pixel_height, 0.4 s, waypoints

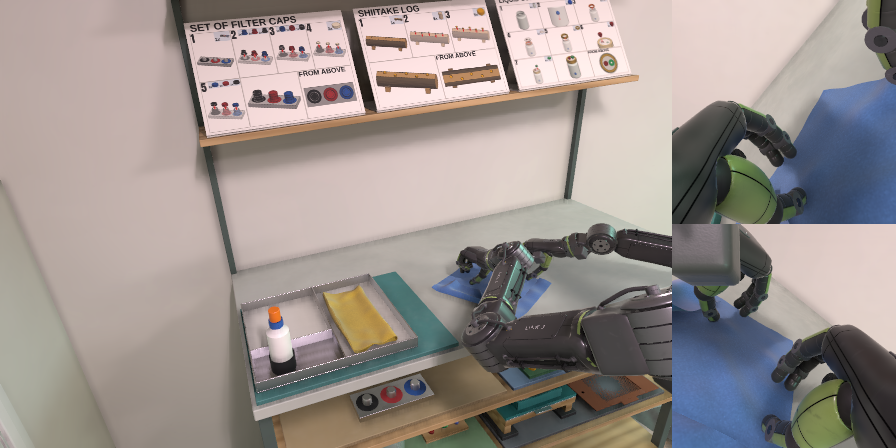R 479 676 1070, -42 90 14, -68 -41 61, 30, tips 15 25 124, 24 70 125, 6 70 125, -10 40 66, -21 39 59. L 329 677 1071, -28 91 31, 19 37 -91, 28, tips 16 -27 124, 24 -70 125, 6 -70 125, -10 -40 66, -21 -39 60. Base. Camera 699, -4 41 91, 100 9 0

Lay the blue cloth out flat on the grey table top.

R521271020500500500502t501498501i500499500m500500500r500500500l500500500 L466275021499500500506t498506501i500500500m500500500r500500500l500500501 B500500500
